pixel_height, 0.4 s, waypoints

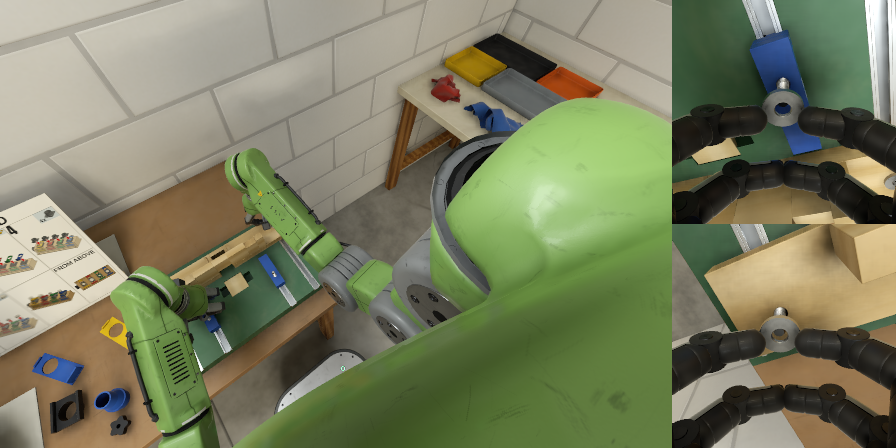R -194 724 448, -5 99 16, -96 0 -29, 15, tips 19 -17 132, 18 14 132, -18 6 130, -18 -6 130. L -324 722 184, -6 98 17, -95 0 -31, 16, tips 18 15 131, 18 -17 130, -18 -6 130, -18 6 130. Base. Camera 812, 0 86 50, 100 0 0

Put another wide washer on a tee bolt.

R268214087500500500485t500506497i500492496m500496497r500504498 L202307087499501500485t500497498i500505497m500505497r500494497 B500500500
